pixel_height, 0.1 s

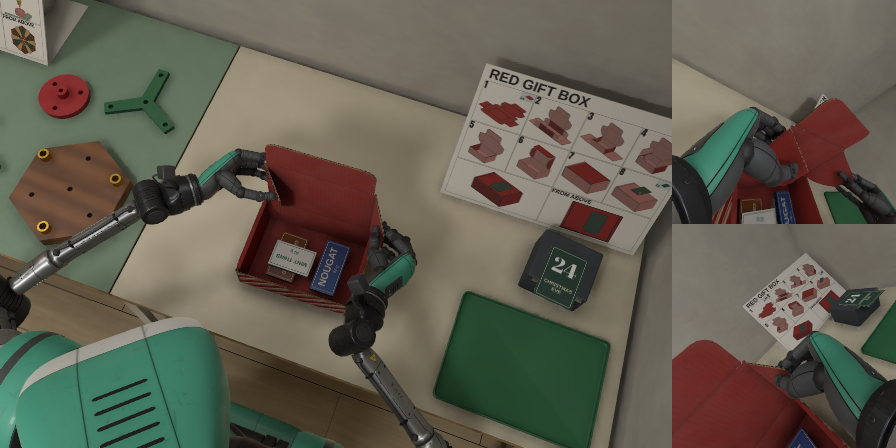R 108 1045 440, -21 33 92, 98 1 22, 0, tips 15 38 124, 21 50 125, 4 51 124, -13 51 122, -27 49 109. L -90 1039 534, 96 17 -24, -24 -2 -97, 35, tips 15 -18 124, 21 -68 126, 4 -68 125, -12 -69 121, -28 -69 109. Base. Camera 1226, 2 92 40, 100 -2 0

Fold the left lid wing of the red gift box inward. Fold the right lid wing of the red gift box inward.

R381230175499500500500t497519493i498487495m500498499r501497499l500500500 L277179186500505500499t501500500i500498500m500505500r500504500l500505500 B500500500
